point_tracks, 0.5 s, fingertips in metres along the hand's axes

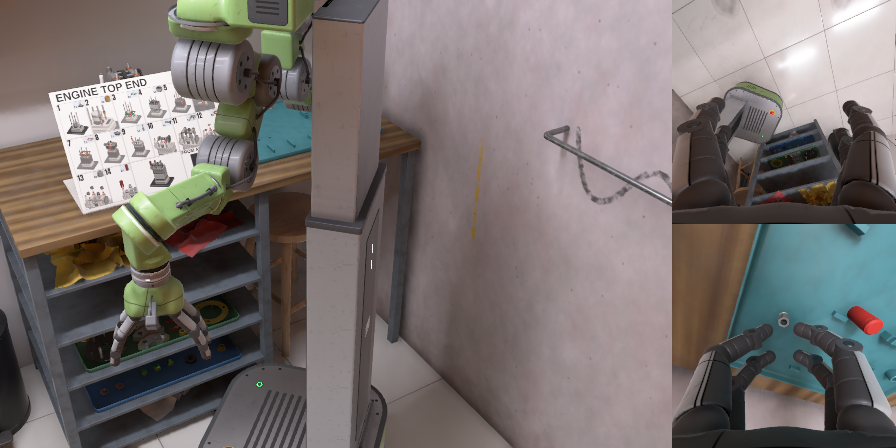R 29 -316 2230, 5 77 64, -87 -29 40, 22, tips 18 -19 146, 18 19 147, -18 19 147, -18 -19 147. L -294 209 1246, -3 84 54, -99 6 -14, 126, tips 18 74 147, 18 -74 147, -18 -74 147, -18 74 147. Base. Camera 1782, 2 -84 -54
0: (343.3, 82.7, 2.153)
1: (350.9, 119.7, 2.221)
2: (338.7, 116.5, 2.238)
3 thumb: (0.018, -0.019, 0.146)
4 index: (0.018, 0.019, 0.147)
5 middle: (-0.018, 0.019, 0.147)
6 ring: (-0.018, -0.019, 0.147)
10: (152.8, 290.9, 1.181)
11: (115.8, 350.7, 1.236)
12: (204.4, 343.9, 1.256)
13 thumb: (0.018, 0.074, 0.147)
14 index: (0.018, -0.074, 0.147)
15 middle: (-0.018, -0.074, 0.147)
16 ring: (-0.018, 0.074, 0.147)
base: (0.000, 0.000, 0.000)

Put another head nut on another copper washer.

0: (343.2, 86.6, 2.160)
1: (350.9, 123.4, 2.228)
2: (338.7, 120.2, 2.245)
10: (152.7, 291.1, 1.181)
11: (115.7, 350.8, 1.236)
12: (204.4, 343.9, 1.255)
